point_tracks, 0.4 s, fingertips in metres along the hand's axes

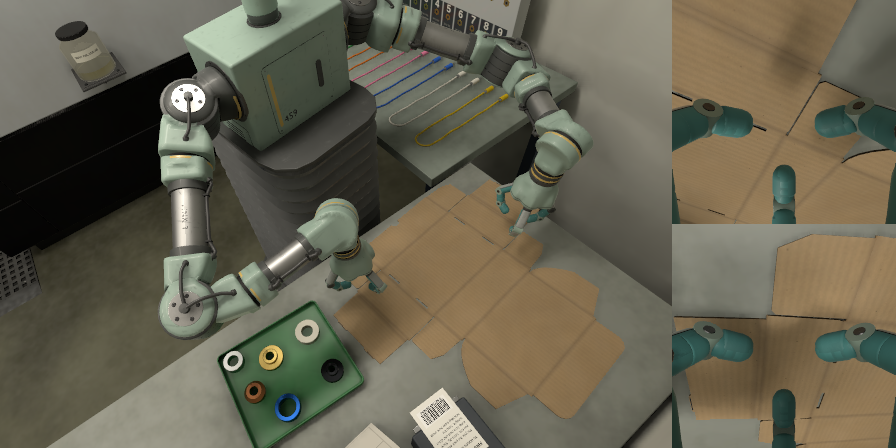R 58 127 912, 25 53 81, 92 -40 -2, 48, tips 0 -32 133, 28 16 133, -28 16 132. L 422 -6 953, -4 61 79, 100 -3 8, 48, tips 0 32 133, 28 -16 133, -28 -16 133. Base. Camera 869, -12 -58 -80
0: (349.1, 254.1, 0.815)
1: (347.0, 285.0, 0.913)
2: (374.6, 273.1, 0.911)
3 thumb: (0.000, -0.032, 0.133)
4 index: (0.028, 0.016, 0.133)
5 middle: (-0.028, 0.016, 0.132)
10: (536.0, 185.8, 0.857)
11: (527.7, 219.9, 0.955)
12: (499.9, 220.9, 0.950)
13 thumb: (0.000, 0.032, 0.133)
14 index: (0.028, -0.016, 0.133)
15 middle: (-0.028, -0.016, 0.133)
base: (0.000, 0.000, 0.000)

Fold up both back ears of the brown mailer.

0: (352.8, 253.1, 0.836)
1: (350.7, 283.2, 0.934)
2: (378.2, 272.2, 0.931)
10: (539.0, 190.6, 0.876)
11: (529.6, 222.0, 0.977)
12: (504.8, 227.4, 0.963)
13 thumb: (0.000, 0.032, 0.134)
14 index: (0.027, -0.016, 0.132)
15 middle: (-0.027, -0.016, 0.132)
